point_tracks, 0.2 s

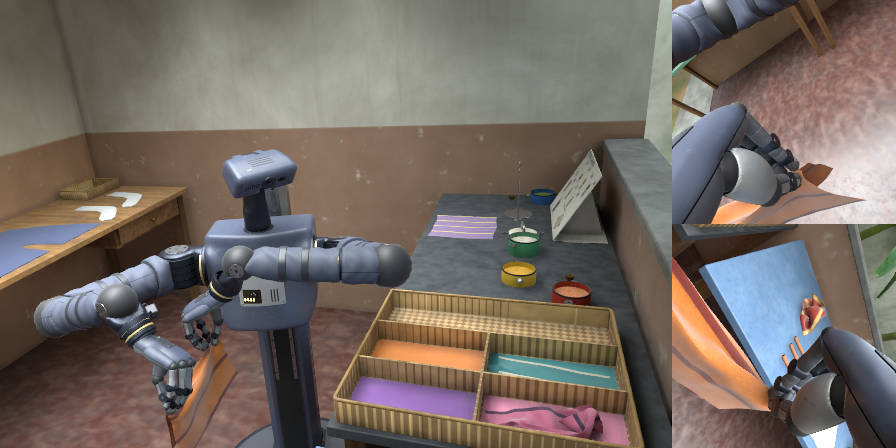R -301 339 1005, 5 100 -8, 99 -6 -13, 0, tips 15 35 123, 21 42 123, 5 44 125, -12 47 121, -28 49 109. L -289 261 1208, 6 93 35, 99 -2 -13, 0, tips 15 -33 125, 21 -47 125, 3 -47 126, -13 -47 122, -27 -49 109. Base. Camera 1630, -8 -94 -34
0: (173.1, 339.2, 1.015)
1: (169.4, 404.1, 1.007)
2: (179.5, 404.0, 1.004)
3: (0.015, 0.035, 0.123)
4: (0.021, 0.042, 0.123)
5: (0.005, 0.044, 0.125)
6: (-0.012, 0.047, 0.121)
7: (-0.028, 0.049, 0.109)
10: (198.5, 291.3, 1.166)
11: (211.0, 338.8, 1.206)
12: (202.4, 338.8, 1.209)
13: (0.015, -0.033, 0.125)
14: (0.021, -0.047, 0.125)
15: (0.003, -0.047, 0.126)
16: (-0.013, -0.047, 0.122)
17: (-0.027, -0.049, 0.109)
base: (0.000, 0.000, 0.000)

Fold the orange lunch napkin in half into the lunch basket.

0: (173.3, 339.0, 1.015)
1: (169.4, 403.9, 1.007)
2: (179.8, 403.8, 1.004)
3: (0.016, 0.043, 0.120)
4: (0.020, 0.039, 0.121)
5: (0.005, 0.043, 0.123)
10: (198.7, 291.2, 1.166)
11: (211.1, 338.7, 1.206)
12: (202.6, 338.7, 1.209)
13: (0.017, -0.052, 0.119)
14: (0.020, -0.040, 0.121)
15: (0.004, -0.042, 0.123)
16: (-0.013, -0.048, 0.122)
17: (-0.028, -0.050, 0.109)
base: (0.000, 0.000, 0.104)
